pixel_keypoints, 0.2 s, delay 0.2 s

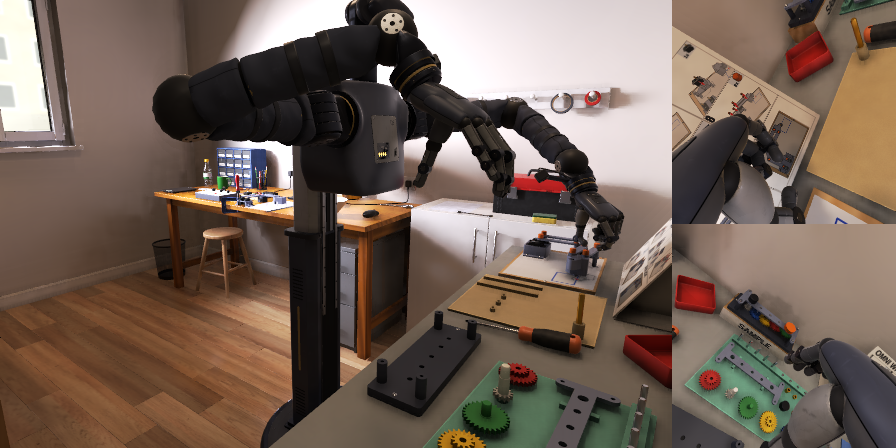R 170 -57 576, 0 97 23, 81 13 -57, 96, tips 15 -12 123, 21 106 124, 4 106 125, -13 107 122, -28 104 102. L 601 60 977, 1 98 19, -24 -19 95, 16, tips 18 -24 108, 17 -68 108, 6 -43 74, -10 -40 66, -21 -39 60. Base. Camera 388, 0 -97 -22

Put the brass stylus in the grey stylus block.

R627303501583432501665443501t500500500 L757469386745550387757556391t500499500m500500500r500500500l500500500 B500500500
